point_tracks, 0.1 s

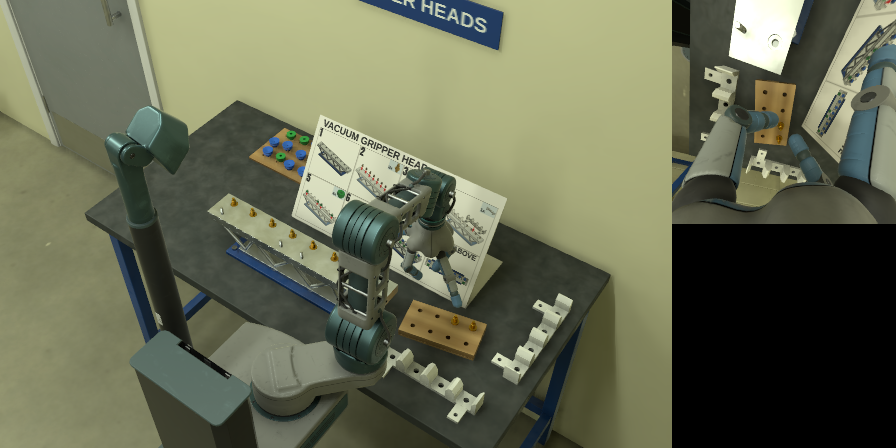R 212 106 1849, 3 70 71, 89 -34 30, 27, tips 0 -23 158, 124 0 138, 0 23 157, -124 0 138. Base. Camera 1579, -3 -70 -71
0: (429.5, 232.8, 1.763)
1: (417.8, 272.3, 1.842)
2: (435.1, 265.0, 1.856)
3: (0.000, -0.023, 0.158)
4: (0.124, 0.000, 0.138)
5: (0.000, 0.023, 0.157)
6: (-0.124, 0.000, 0.138)
base: (0.000, 0.000, 0.000)

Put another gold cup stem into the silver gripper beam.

0: (450.7, 242.1, 1.753)
1: (438.0, 281.5, 1.831)
2: (455.3, 273.8, 1.846)
4: (0.123, 0.000, 0.138)
6: (-0.123, 0.000, 0.138)
